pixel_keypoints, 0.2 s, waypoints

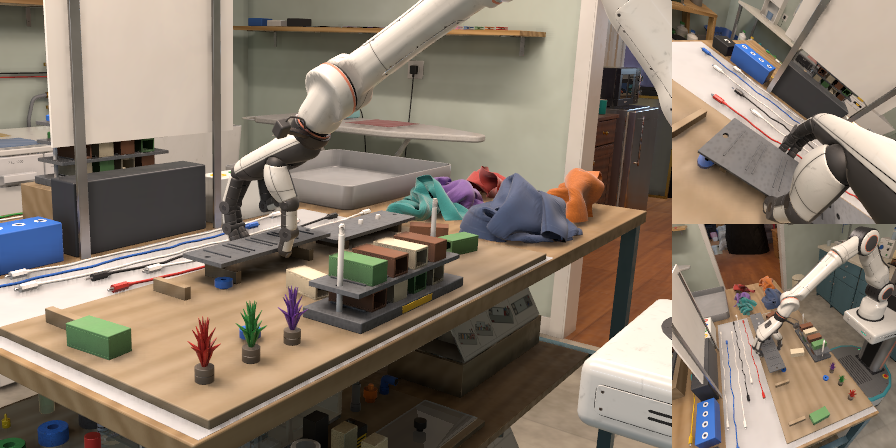R -124 26 1287, -3 97 24, -79 -17 58, 79, tips 21 17 177, 33 117 178, 9 117 178, -14 58 81, -31 59 74. Base. Camera 1233, 3 -97 -23

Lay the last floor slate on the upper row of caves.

R426414500445528503407515497t501525497i499487499m499488498r499502498l500500499 B500500500
